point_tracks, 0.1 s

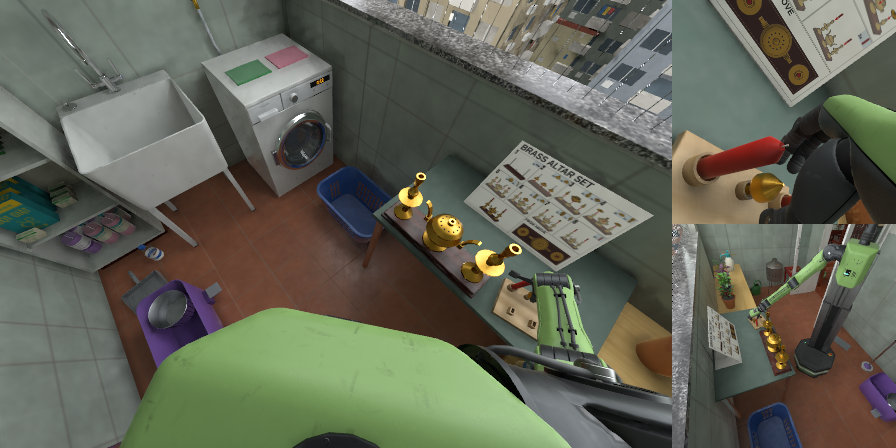R 679 235 753, 23 70 67, 79 -54 30, 42, tips 15 18 124, 24 75 126, 7 75 125, -10 40 66. Base. Camera 888, 0 -48 -88
0: (552.1, 273.2, 0.672)
1: (532.1, 298.8, 0.744)
2: (541.7, 287.1, 0.762)
3: (0.015, 0.018, 0.124)
4: (0.024, 0.075, 0.126)
5: (0.007, 0.075, 0.125)
6: (-0.010, 0.040, 0.066)
base: (0.000, 0.000, 0.000)

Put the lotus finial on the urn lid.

0: (547.6, 274.9, 0.684)
1: (529.1, 299.9, 0.756)
2: (537.8, 287.6, 0.775)
4: (0.024, 0.076, 0.126)
6: (-0.010, 0.041, 0.065)
